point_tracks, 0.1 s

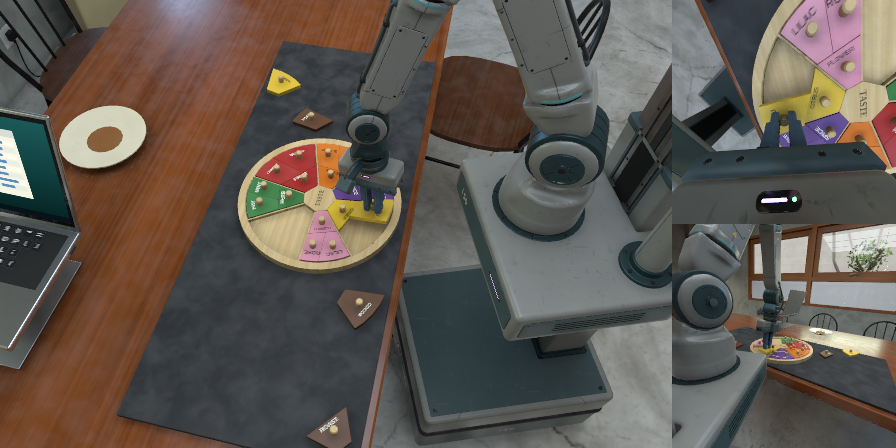R 72 -37 1084, 9 62 78, -90 -29 33, 12. Base. Camera 1661, -1 -57 -82
0: (369.6, 160.8, 0.990)
1: (379.7, 206.4, 1.079)
2: (364.7, 202.0, 1.090)
base: (0.000, 0.000, 0.000)

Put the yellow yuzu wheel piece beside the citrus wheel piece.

0: (368.8, 163.3, 0.998)
1: (376.6, 208.0, 1.088)
2: (367.2, 205.2, 1.095)
